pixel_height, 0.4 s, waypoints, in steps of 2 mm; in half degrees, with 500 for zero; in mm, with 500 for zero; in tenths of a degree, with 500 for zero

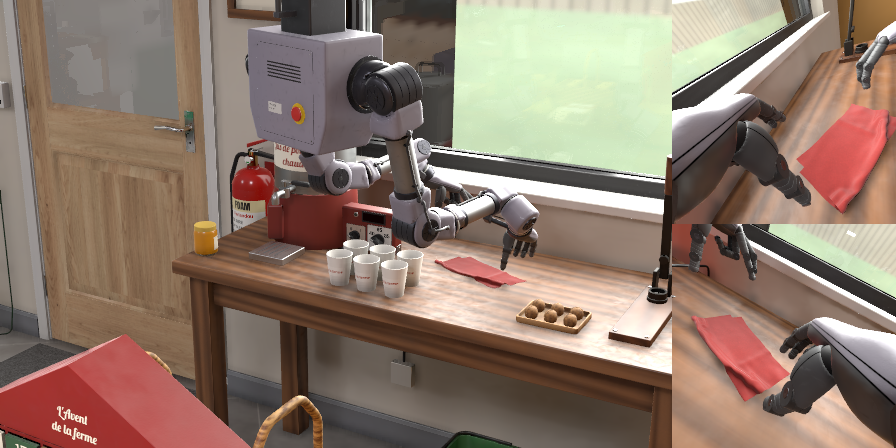R 454 962 2562, -16 96 23, 42 -14 89, 69, tips 15 5 124, 24 89 125, 5 89 125, -15 89 122, -36 87 109. L 335 922 2787, 19 96 -20, -97 14 -22, 96, tips 15 12 123, 26 -105 124, 5 -106 125, -11 -40 66, -27 -37 59. Base. Camera 1850, 0 32 95, 100 1 0

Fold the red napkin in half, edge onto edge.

R507257443499500500499t500501500i500499500m500500500r500500500l500499500 L454216464500500500500t500500500i500500500m500500500r500500501l500500500 B502531461
